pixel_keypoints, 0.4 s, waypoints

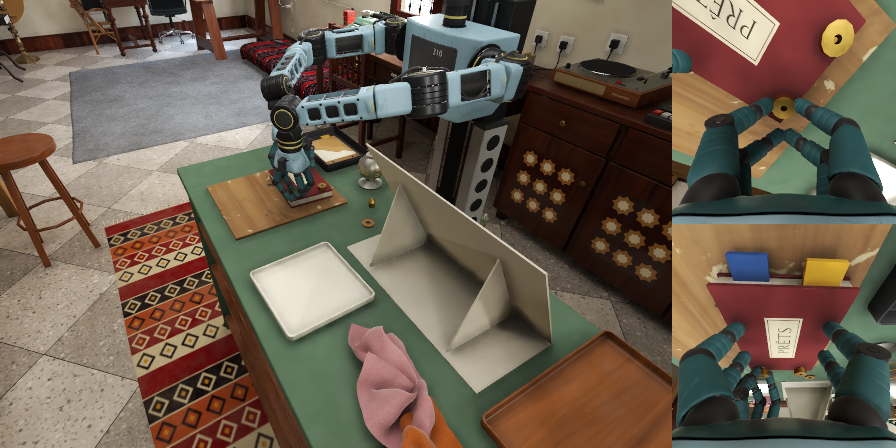R -120 -165 1118, 19 93 30, 88 -30 38, 80, tips 19 -48 131, 19 48 131, -19 48 132, -19 -48 131. L -111 -80 1018, -1 78 62, 88 30 -37, 17, tips 18 16 131, 19 -17 131, -19 -6 127, -19 6 126. Base. Camera 621, 0 -78 -62

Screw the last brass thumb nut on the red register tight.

R448357507443425505473413506t500499501i500500501m500500500r500500501 L450390511453453509454447512t500485494i500521492m500508497r500492497 B500500500
